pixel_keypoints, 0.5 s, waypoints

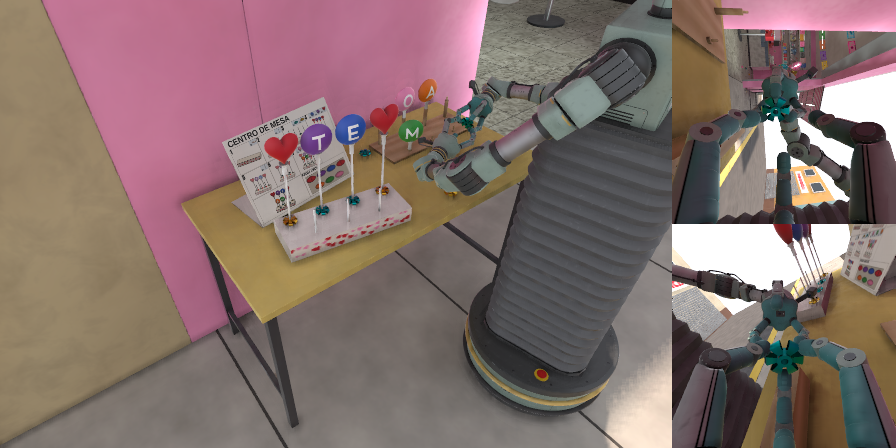R 473 -364 1615, -57 65 -49, -30 39 87, 37, tips 0 -25 146, 23 14 146, -23 14 146. L 433 -327 1568, 59 -63 51, -49 -78 -40, 62, tips 0 40 147, 34 -19 147, -34 -20 147. Base. Camera 988, -4 -75 -66

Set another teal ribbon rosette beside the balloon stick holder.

R644321499633342503627352496t500504499i495497498m505497498 L609387516619342513629374516t500499499i500500500m499499500 B500500500
